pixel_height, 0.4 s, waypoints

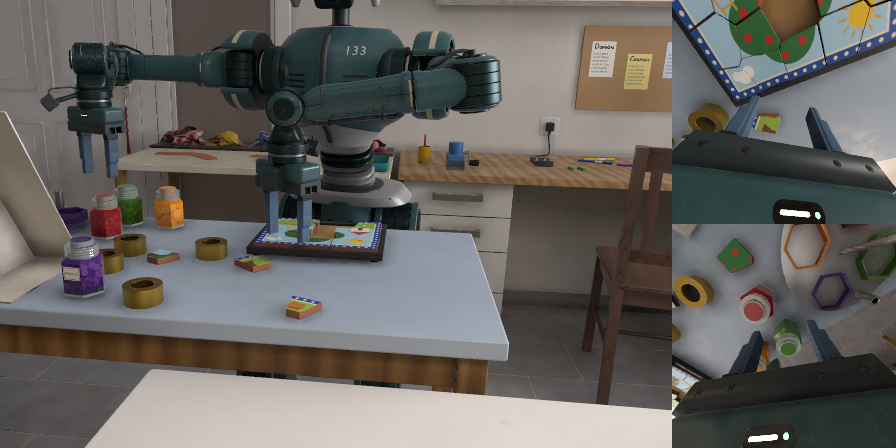R -462 219 1166, 0 100 0, -86 0 52, 61. L -78 286 983, 0 100 1, 75 0 -67, 65. Base. Camera 343, 0 27 96, 100 -2 0

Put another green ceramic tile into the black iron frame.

R099168124500500500500 L250243042500517500500 B500500500
